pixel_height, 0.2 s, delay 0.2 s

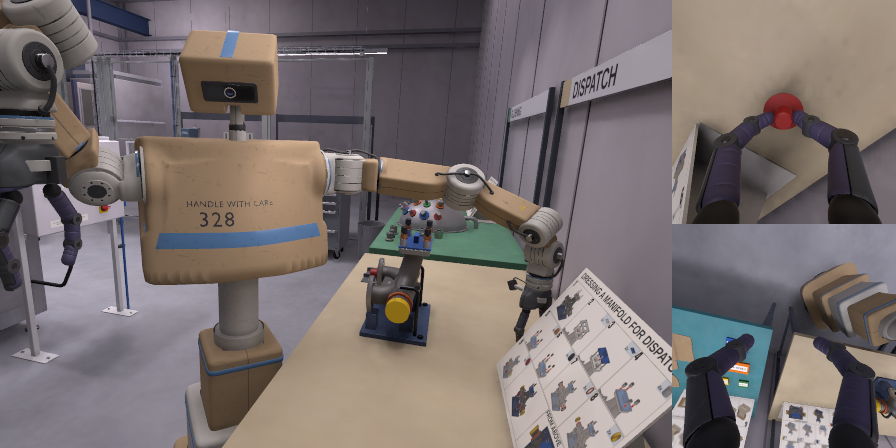R -354 170 473, 0 100 0, 7 0 100, 70, tips 0 -43 145, 0 43 146. L 505 491 927, 0 100 0, 90 0 44, 19, tips 0 18 146, 0 -18 147. Base. Camera 523, 1 22 98, 100 -4 0

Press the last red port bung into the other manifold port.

R042264353500500500501t500499500i500500500 L529341032500500500482t500490496i500516494
